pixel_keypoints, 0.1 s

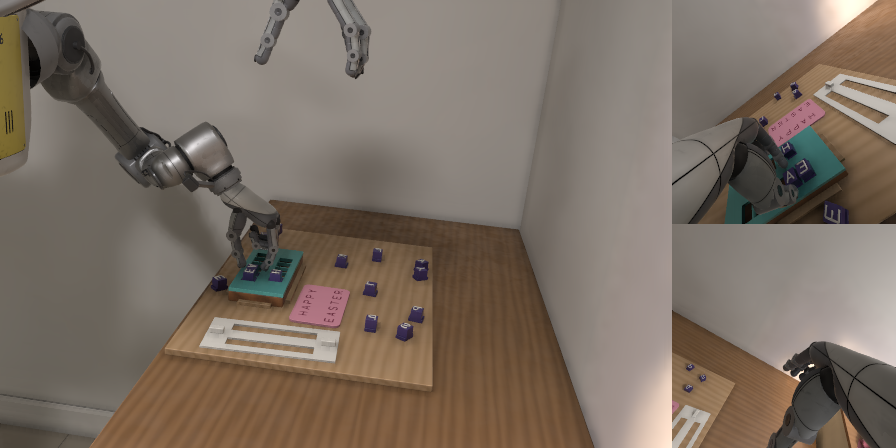R -34 -208 913, -9 94 33, 96 17 -22, 104, tips 9 -10 133, 25 112 135, 7 113 135, -11 113 131. L -155 72 1357, -9 94 33, -99 -12 9, 14, tips 15 -29 134, 16 -72 135, 7 -46 79, -11 -43 71. Base. Camera 1431, 9 -94 -33

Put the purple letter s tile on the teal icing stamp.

R480121500427245500520262500 L424452493413541493428544494t500500500i500501500m500499501r500500500
